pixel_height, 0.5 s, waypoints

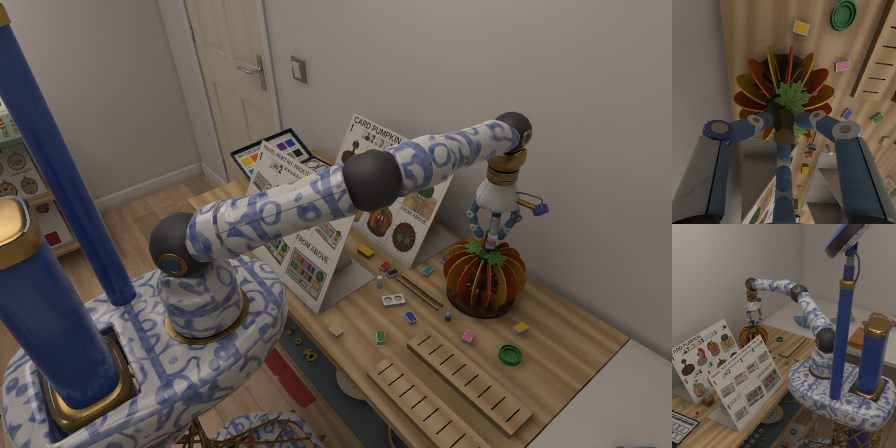R 301 637 769, 0 100 0, -97 0 -23, 32, tips 0 -24 146, 20 12 146, -21 12 147. Base. Camera 821, -4 60 80, 100 6 0

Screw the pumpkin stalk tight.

R489236184500500500490t500505500i496497500m505498500 B500500500
